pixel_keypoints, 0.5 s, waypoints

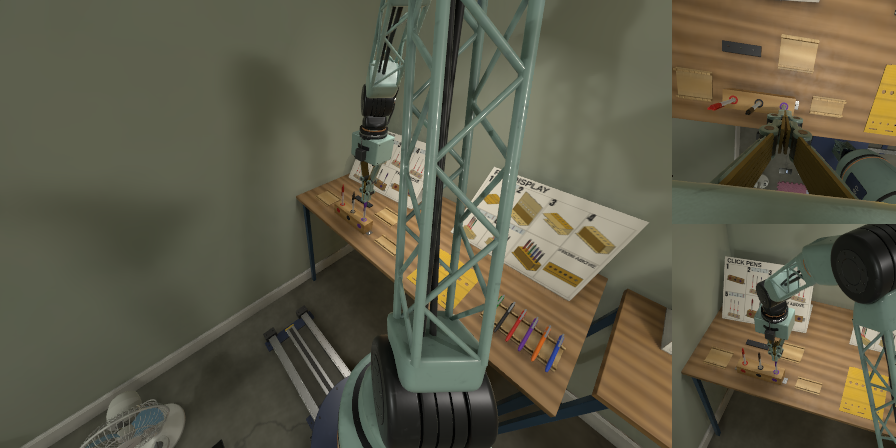R 120 -110 881, 0 74 67, 63 52 -58, 0. Camera 684, 0 -74 -67

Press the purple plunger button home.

R532419508
